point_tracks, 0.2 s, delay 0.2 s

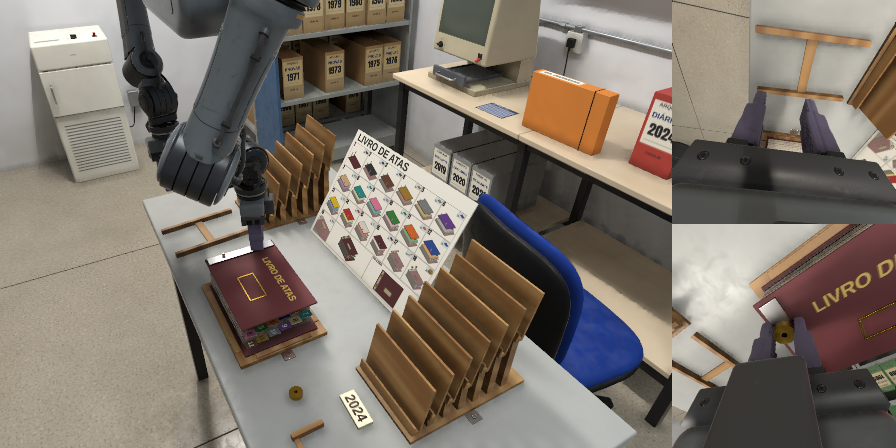R -180 37 1117, 0 83 56, 11 56 -82, 25. L -397 -102 1229, 7 89 45, 88 -27 40, 41. Base. Camera 773, 0 -82 -57
0: (250.8, 194.1, 1.049)
1: (256.2, 233.7, 1.135)
2: (255.8, 245.3, 1.099)
10: (165.6, 135.6, 1.175)
11: (188.5, 179.2, 1.242)
12: (163.9, 185.0, 1.217)
base: (0.000, 0.000, 0.000)

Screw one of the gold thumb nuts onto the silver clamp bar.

0: (250.9, 194.9, 1.050)
1: (260.1, 232.6, 1.142)
2: (251.9, 247.9, 1.094)
10: (165.5, 135.7, 1.174)
11: (188.4, 179.3, 1.241)
12: (163.8, 185.1, 1.217)
